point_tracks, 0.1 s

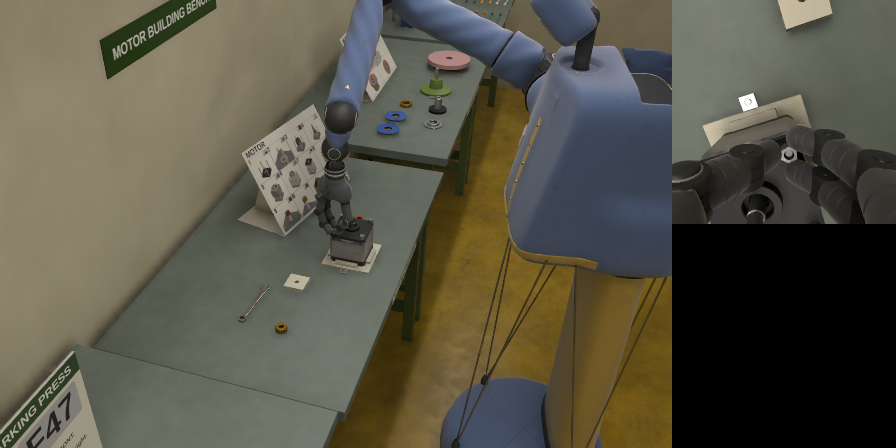R -3 9 2100, 0 83 56, -77 -36 53, 3, tips 0 -14 177, 15 11 179, -15 12 178. Base. Camera 1319, 0 -83 -56
0: (334.0, 191.5, 2.033)
1: (336.8, 227.5, 2.094)
2: (331.0, 224.7, 2.106)
3: (0.000, -0.014, 0.177)
4: (0.015, 0.011, 0.179)
5: (-0.015, 0.012, 0.178)
base: (0.000, 0.000, 0.000)

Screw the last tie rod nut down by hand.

0: (333.4, 191.6, 2.033)
1: (334.7, 227.8, 2.093)
2: (331.7, 224.4, 2.108)
3: (0.000, -0.013, 0.177)
4: (0.015, 0.010, 0.179)
5: (-0.015, 0.011, 0.178)
